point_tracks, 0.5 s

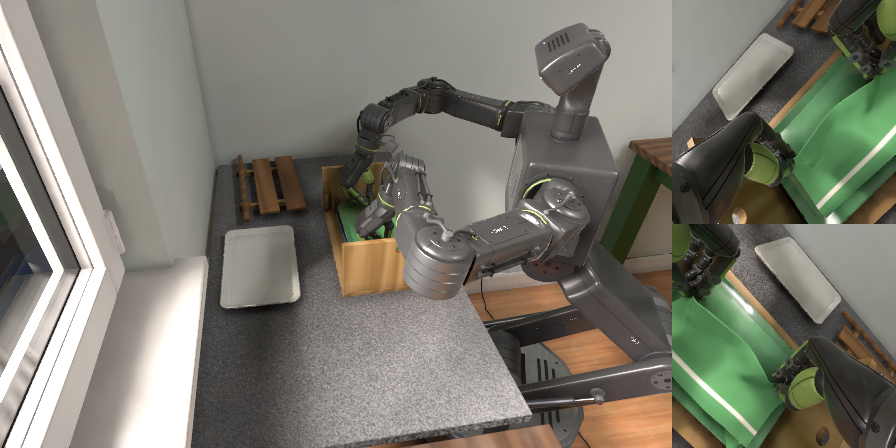R 75 -61 1249, 31 73 61, -87 48 -13, 0, tips 16 35 123, 24 44 123, 5 44 124, -12 47 122, -28 49 110. L 104 47 1100, 31 74 60, 95 -19 -26, 0, tips 16 -35 123, 22 -46 124, 5 -44 124, -12 -47 122, -28 -49 109. Base. Camera 763, -1 -81 -59
0: (350.1, 164.2, 1.176)
1: (366.1, 198.4, 1.251)
2: (359.7, 201.9, 1.248)
3: (0.016, 0.035, 0.123)
4: (0.024, 0.044, 0.123)
5: (0.005, 0.044, 0.124)
6: (-0.012, 0.047, 0.122)
7: (-0.028, 0.049, 0.110)
10: (365.4, 204.2, 1.028)
11: (383.2, 242.2, 1.097)
12: (375.0, 243.7, 1.102)
13: (0.016, -0.035, 0.123)
14: (0.022, -0.046, 0.124)
15: (0.005, -0.044, 0.124)
16: (-0.012, -0.047, 0.122)
17: (-0.028, -0.049, 0.109)
base: (0.000, 0.000, 0.000)

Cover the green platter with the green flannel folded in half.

0: (344.1, 170.6, 1.184)
1: (358.0, 205.3, 1.259)
2: (351.6, 208.5, 1.256)
3: (0.017, 0.051, 0.118)
4: (0.020, 0.036, 0.120)
5: (0.005, 0.040, 0.121)
6: (-0.012, 0.048, 0.122)
10: (358.4, 211.3, 1.036)
11: (374.0, 249.4, 1.107)
12: (365.8, 250.5, 1.111)
13: (0.017, -0.051, 0.117)
14: (0.019, -0.035, 0.119)
15: (0.005, -0.040, 0.122)
16: (-0.012, -0.048, 0.122)
